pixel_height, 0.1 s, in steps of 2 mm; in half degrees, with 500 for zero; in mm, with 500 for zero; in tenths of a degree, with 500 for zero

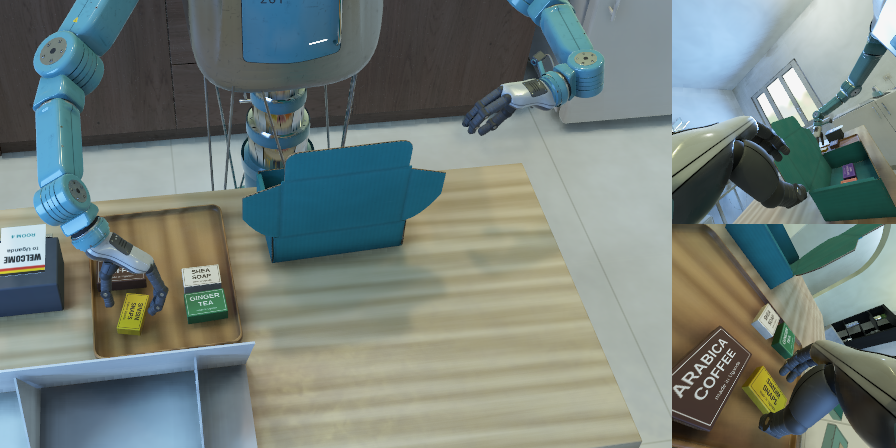R -282 1381 1094, -3 95 -30, 100 0 -8, 60, tips 15 9 124, 21 84 125, 4 84 125. L 316 1214 1390, -68 71 -20, 54 66 52, 47, tips 15 -15 125, 21 -78 126, 4 -78 125. Base. Camera 2222, 4 73 68, 100 -5 0

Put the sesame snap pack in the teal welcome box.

R131306413500500500499t500500500m500500500 L477125504500500500499t500500500i500500500 B500500500
